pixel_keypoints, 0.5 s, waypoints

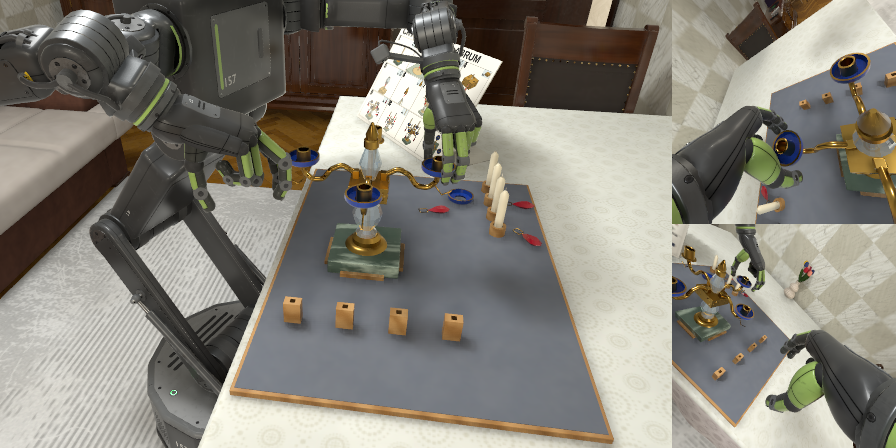R -112 -37 638, 16 81 56, 98 -22 4, 70, tips 15 4 124, 24 89 125, 6 89 125, -10 40 66, -21 39 60. L 175 -100 899, -2 84 55, -27 -53 80, 70, tips 15 -4 124, 23 -89 125, 6 -90 125, -10 -40 63, -21 -38 57. Base. Camera 616, 1 -84 -54

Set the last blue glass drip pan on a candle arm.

R378314500372464500441441500t500500500r500500499l500500500 L615271495595359499618394493t500500500i500500500m500500500r500500503l500499502 B500500500
